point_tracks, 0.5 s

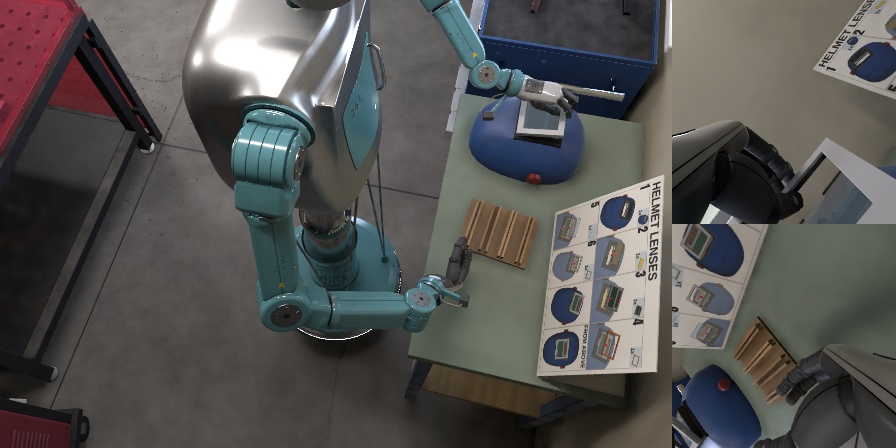R 288 53 1324, 41 -87 28, 32 42 85, 50, tips 15 14 125, 21 80 125, 4 79 125. L 554 -270 1430, 73 35 59, -62 -1 78, 1, tips 15 -38 123, 21 -55 124, 4 -53 124. Base. Camera 2244, -6 -40 -91
0: (444.0, 294.9, 1.290)
1: (461.0, 240.4, 1.294)
2: (465.3, 252.7, 1.353)
3: (0.015, 0.014, 0.125)
4: (0.021, 0.080, 0.125)
5: (0.004, 0.079, 0.125)
10: (537.8, 87.5, 1.359)
11: (559.9, 112.2, 1.438)
12: (567.9, 111.1, 1.421)
13: (0.015, -0.038, 0.123)
14: (0.021, -0.055, 0.124)
15: (0.004, -0.053, 0.124)
base: (0.000, 0.000, 0.000)

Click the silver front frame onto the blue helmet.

0: (444.0, 294.9, 1.290)
1: (461.0, 240.4, 1.294)
2: (465.3, 252.7, 1.354)
4: (0.021, 0.079, 0.125)
5: (0.004, 0.080, 0.125)
10: (538.1, 86.9, 1.355)
11: (560.4, 111.3, 1.434)
12: (568.1, 110.2, 1.418)
13: (0.015, -0.047, 0.120)
14: (0.021, -0.049, 0.122)
15: (0.004, -0.046, 0.119)
